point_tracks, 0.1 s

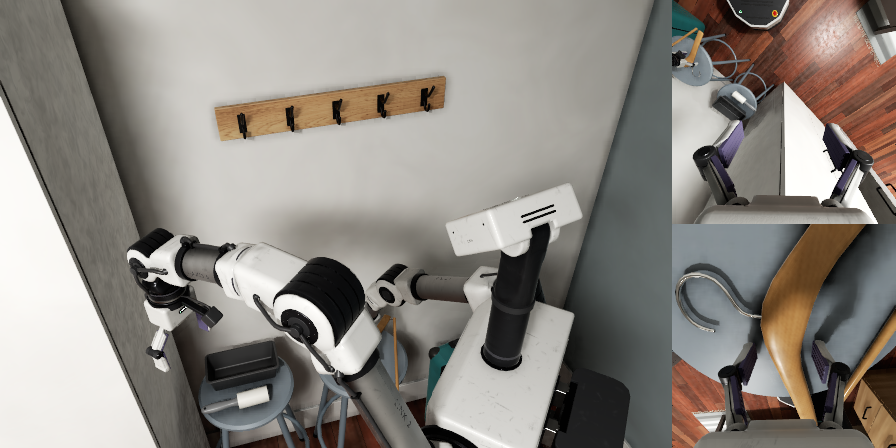R 100 504 1793, 5 82 57, 99 -13 10, 70. L -277 227 937, 5 82 58, -51 52 -69, 96. Camera 2149, -5 -81 -58
0: (362.7, 342.9, 1.724)
1: (350.9, 368.2, 1.788)
2: (375.9, 364.1, 1.797)
10: (169.5, 299.0, 0.868)
11: (161.3, 369.1, 0.897)
12: (206.2, 325.9, 0.977)

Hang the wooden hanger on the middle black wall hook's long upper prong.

0: (362.7, 343.0, 1.723)
1: (356.5, 367.4, 1.789)
2: (370.4, 365.1, 1.794)
10: (169.5, 299.1, 0.868)
11: (161.3, 369.1, 0.897)
12: (206.2, 325.9, 0.977)
